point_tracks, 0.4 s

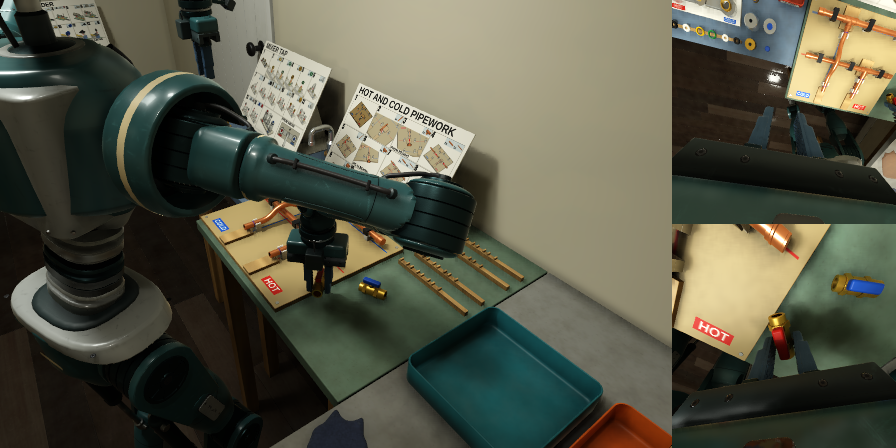R -35 123 922, -1 82 58, 99 9 -12, 26. L -298 -350 1049, -1 82 58, 57 48 -67, 30. Base. Camera 683, 1 -82 -58
0: (316.8, 236.7, 0.852)
1: (306.8, 283.0, 0.925)
2: (329.0, 285.5, 0.919)
10: (196.1, 13.8, 0.980)
11: (209.3, 73.2, 1.032)
12: (200.9, 67.6, 1.066)
base: (0.000, 0.000, 0.000)

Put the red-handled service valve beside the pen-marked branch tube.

0: (307.0, 230.7, 0.859)
1: (303.7, 279.0, 0.927)
2: (313.7, 277.9, 0.930)
10: (196.1, 13.4, 0.980)
11: (209.3, 72.8, 1.032)
12: (200.9, 67.3, 1.066)
